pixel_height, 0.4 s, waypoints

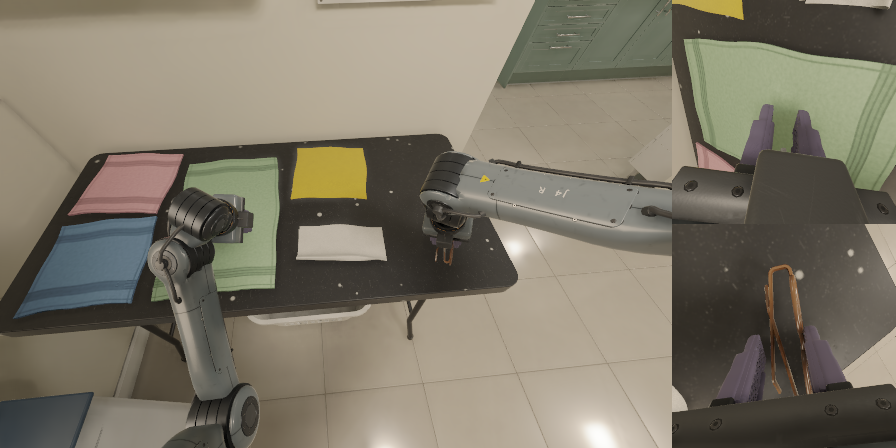R 273 575 356, 33 92 21, 91 -25 -34, 40. L -216 525 373, 1 85 53, -3 53 -85, 22. Base. Camera 652, 0 82 57, 100 0 0

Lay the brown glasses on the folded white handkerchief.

R422234080500450500496 L244221127 B500500500
